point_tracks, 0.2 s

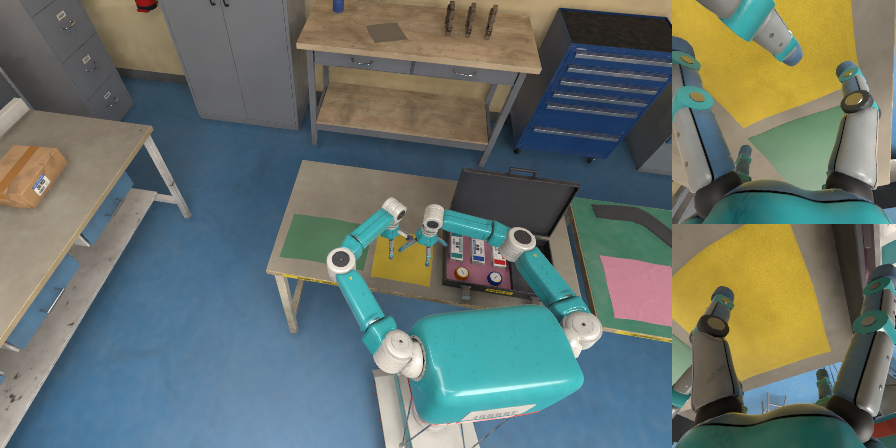R 345 98 1490, 0 58 82, 14 81 -57, 126, tips 0 -71 124, 93 0 111, 0 72 123, -90 0 113. L 206 71 1507, 0 58 82, 14 81 -57, 126, tips 0 73 123, 96 0 108, 0 -72 123, -96 0 109. Base. Camera 1360, 1 -58 -82
0: (427.4, 230.7, 1.392)
1: (416.5, 232.3, 1.532)
2: (426.3, 263.3, 1.448)
3: (0.000, -0.071, 0.124)
4: (0.093, 0.000, 0.111)
5: (0.000, 0.072, 0.123)
6: (-0.090, 0.000, 0.113)
10: (389.5, 223.5, 1.409)
11: (389.9, 256.1, 1.466)
12: (382.1, 225.9, 1.549)
13: (0.000, 0.073, 0.123)
14: (0.096, 0.000, 0.108)
15: (0.000, -0.072, 0.123)
16: (-0.096, 0.000, 0.109)
base: (0.000, 0.000, 0.000)

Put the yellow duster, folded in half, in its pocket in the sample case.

0: (427.4, 230.6, 1.392)
1: (416.5, 232.3, 1.532)
2: (426.3, 263.3, 1.449)
3: (0.000, -0.073, 0.123)
4: (0.095, 0.000, 0.109)
6: (-0.095, 0.000, 0.110)
13: (0.000, 0.072, 0.123)
14: (0.096, 0.000, 0.109)
16: (-0.096, 0.000, 0.108)
